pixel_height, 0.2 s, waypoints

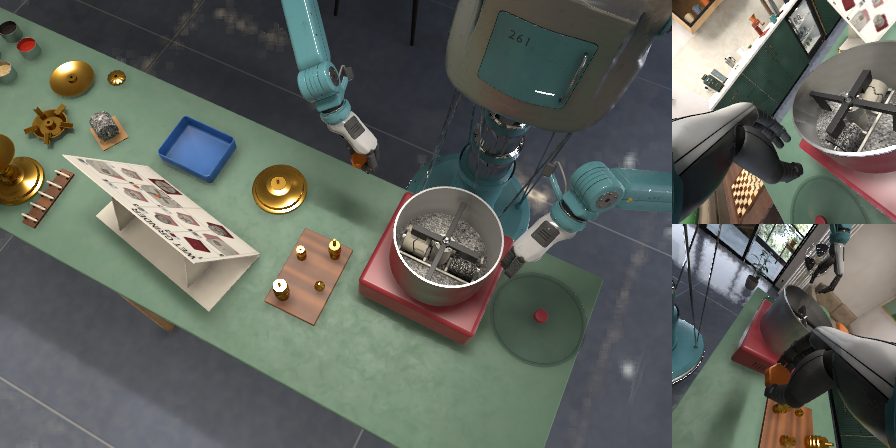R 38 1107 651, 0 100 0, 72 0 -69, 31, tips 17 23 124, 21 69 126, 5 69 125. L 349 1064 392, 0 100 0, 74 0 67, 36, tips 15 -21 125, 21 -72 125, 4 -73 125. Base. Camera 1360, -1 92 40, 100 2 0

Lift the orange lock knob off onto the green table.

R358167203500506500485t501537486i499475491m501487495 L508253299500489500500t500500500i500500500m499500500 B500500500
